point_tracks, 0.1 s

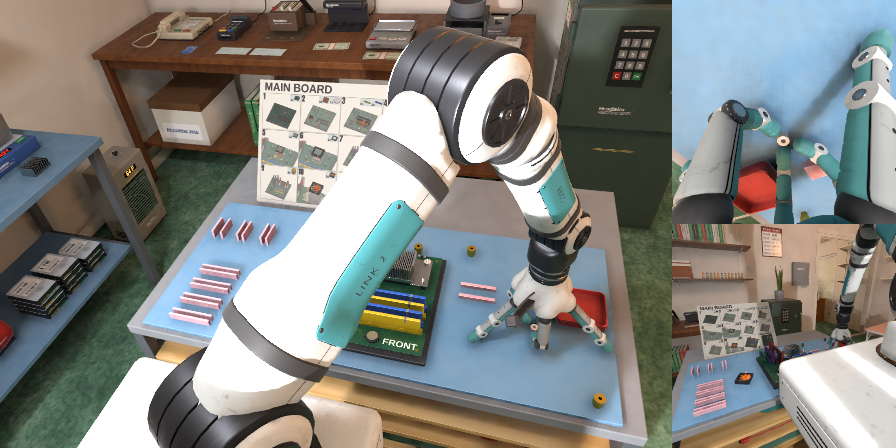R 360 192 926, 10 75 65, 17 -66 73, 22, tips 0 -19 133, 109 -36 132, 11 15 133, -11 15 133, -113 -37 129. Base. Camera 792, -10 -75 -65
0: (543.5, 284.2, 0.848)
1: (534.1, 338.1, 0.911)
2: (531.4, 319.4, 0.942)
3: (0.000, -0.019, 0.133)
4: (0.109, -0.036, 0.132)
5: (0.011, 0.015, 0.133)
6: (-0.011, 0.015, 0.133)
7: (-0.113, -0.037, 0.129)
base: (0.000, 0.000, 0.000)

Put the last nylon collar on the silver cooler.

0: (543.3, 285.1, 0.850)
1: (533.5, 336.7, 0.916)
2: (531.4, 322.2, 0.940)
3: (0.000, -0.015, 0.133)
4: (0.113, -0.037, 0.129)
5: (0.008, 0.012, 0.133)
6: (-0.009, 0.012, 0.133)
